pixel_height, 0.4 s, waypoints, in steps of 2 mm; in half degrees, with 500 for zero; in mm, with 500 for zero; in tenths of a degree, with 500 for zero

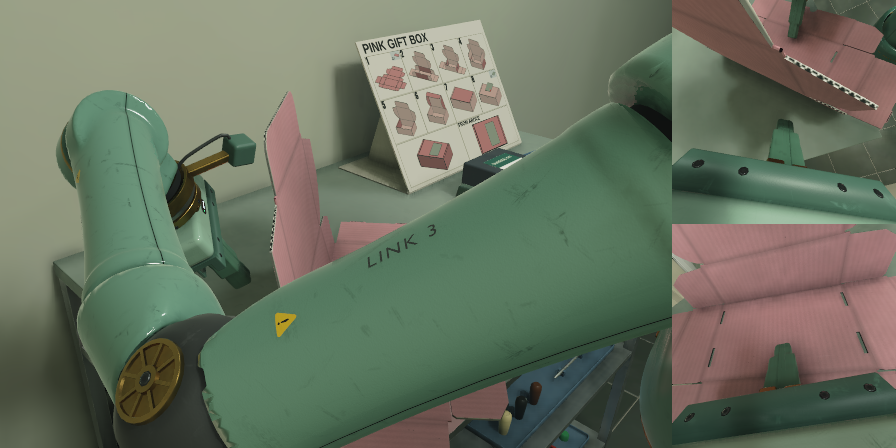R 115 452 663, -78 63 -3, -4 0 100, 0. L -105 347 558, 39 84 38, 24 30 -92, 0. Base. Camera 1290, 0 45 89, 100 -1 0

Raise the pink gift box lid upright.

R418304416500500501500 L270308443504515501500 B500500499
